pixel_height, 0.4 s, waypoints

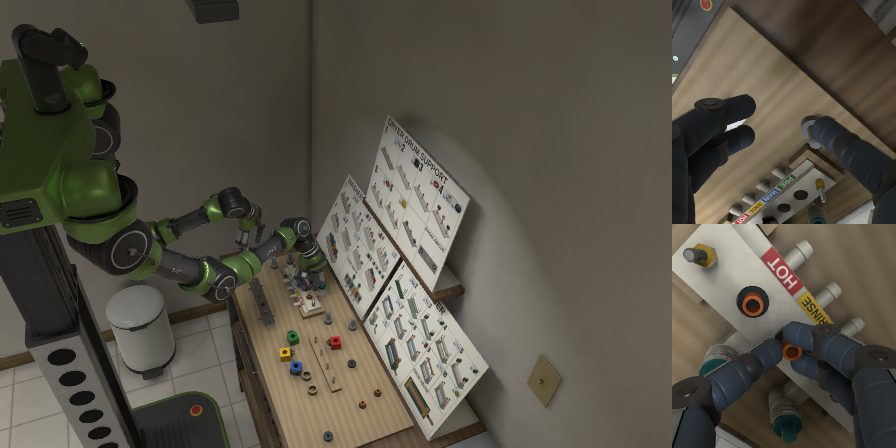R -50 1293 1208, -14 99 -1, -97 -13 22, 1, tips 0 -9 144, 12 8 146, -12 11 146. L -244 1229 1334, 1 100 0, 54 0 84, 39, tips 0 29 146, 12 -27 146, -12 -27 146. Base. Camera 1353, 2 65 76, 100 -4 0

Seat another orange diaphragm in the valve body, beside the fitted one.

R306285055500500500499t500502499i500499500m500498500 L251243124500500500501t500500500i500500500m500500500 B500500500
